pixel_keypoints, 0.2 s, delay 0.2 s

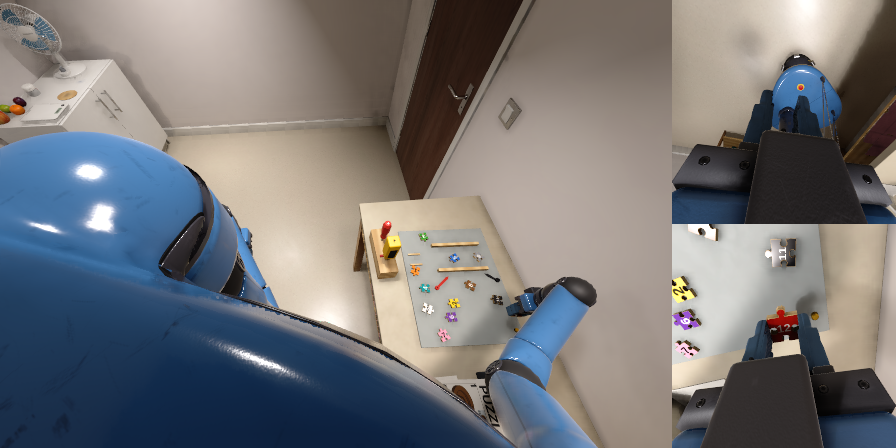R 594 286 794, 0 52 85, 100 4 -2, 32. L -306 99 809, 0 52 85, 99 -13 8, 26. Base. Camera 938, 0 -52 -85

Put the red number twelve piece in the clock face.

R735666428696670441711677433 L395517500
